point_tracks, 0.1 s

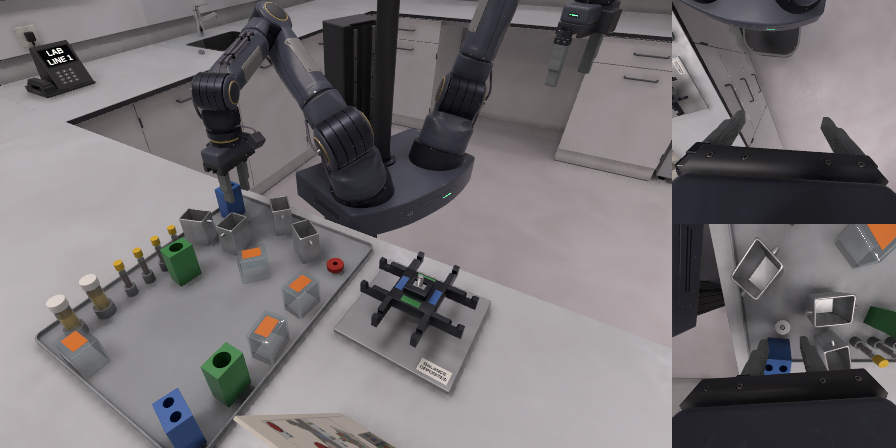R -222 -75 869, 2 79 62, -45 56 -70, 45. L 451 -292 748, 2 78 62, 80 -39 46, 110. Base. Camera 1471, -2 -78 -62
0: (225.6, 140.7, 0.795)
1: (244.9, 182.8, 0.891)
2: (226.7, 197.2, 0.846)
10: (592.6, 1.0, 0.674)
11: (585.6, 65.0, 0.778)
12: (550.0, 79.0, 0.719)
base: (0.000, 0.000, 0.000)

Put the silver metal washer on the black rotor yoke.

0: (229.0, 152.0, 0.811)
1: (247.6, 192.1, 0.908)
2: (230.0, 206.7, 0.863)
10: (592.6, 1.0, 0.674)
11: (585.5, 65.0, 0.778)
12: (550.0, 79.0, 0.719)
